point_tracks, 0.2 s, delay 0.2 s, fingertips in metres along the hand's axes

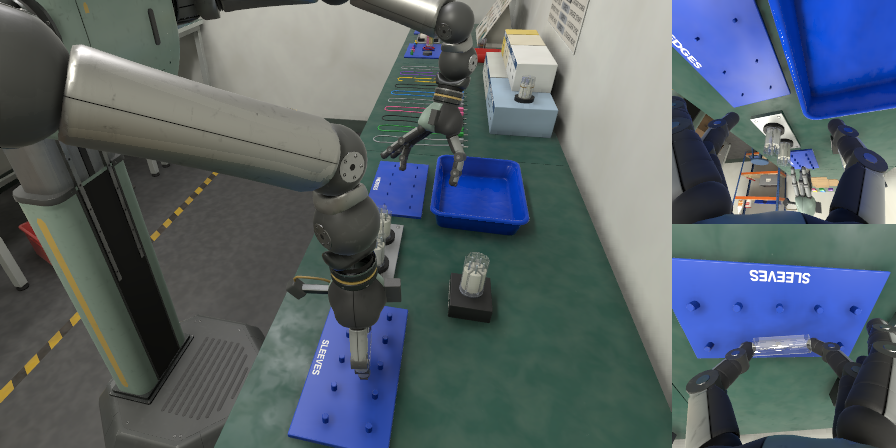R 43 178 637, 13 77 62, 10 -63 77, 60, tips 0 -43 145, 23 92 137, 0 34 146, -23 92 137. L 204 -118 953, -20 93 30, 80 33 -50, 105, tips 0 62 145, 23 -102 129, 0 -61 147, -23 -102 129. Base. Camera 568, -3 -81 -58
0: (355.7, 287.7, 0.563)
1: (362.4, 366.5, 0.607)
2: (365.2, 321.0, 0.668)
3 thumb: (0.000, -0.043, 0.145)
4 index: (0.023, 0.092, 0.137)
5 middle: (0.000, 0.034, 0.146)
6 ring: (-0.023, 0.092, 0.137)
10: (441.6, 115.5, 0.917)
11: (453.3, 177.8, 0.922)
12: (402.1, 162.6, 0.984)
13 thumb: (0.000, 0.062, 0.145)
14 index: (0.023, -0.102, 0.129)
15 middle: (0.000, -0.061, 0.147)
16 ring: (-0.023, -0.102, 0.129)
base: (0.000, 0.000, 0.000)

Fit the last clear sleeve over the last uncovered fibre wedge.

0: (354.5, 290.3, 0.560)
1: (366.5, 361.4, 0.614)
2: (356.1, 324.5, 0.663)
3 thumb: (0.000, -0.040, 0.144)
4 index: (0.023, 0.093, 0.136)
5 middle: (0.000, 0.031, 0.146)
6 ring: (-0.023, 0.093, 0.136)
10: (441.6, 115.5, 0.917)
11: (453.4, 177.8, 0.922)
12: (401.9, 162.5, 0.984)
13 thumb: (0.000, 0.063, 0.145)
